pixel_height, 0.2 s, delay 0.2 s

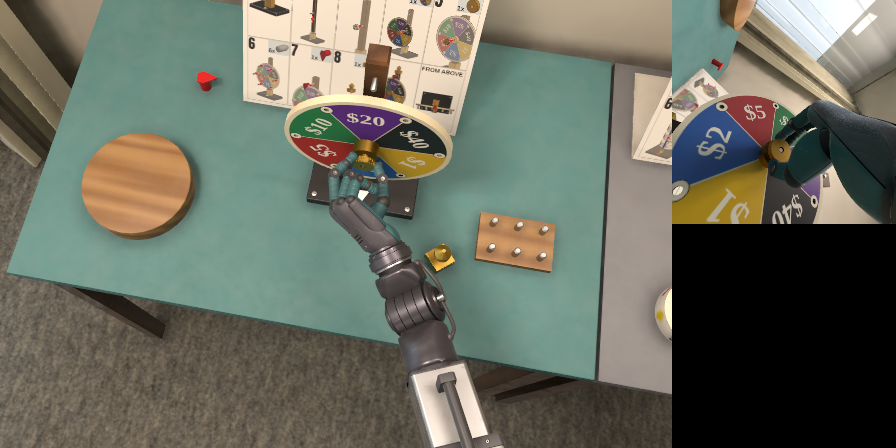R 38 901 396, 18 0 98, -95 -26 17, 27, tips 15 25 122, 24 67 123, 7 67 123, -8 31 77, -18 32 69. Base. Camera 1131, 0 95 32, 100 0 0

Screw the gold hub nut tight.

R361165231515500575483t503529489i498485496m499486494r500498494l502498493 B500500500
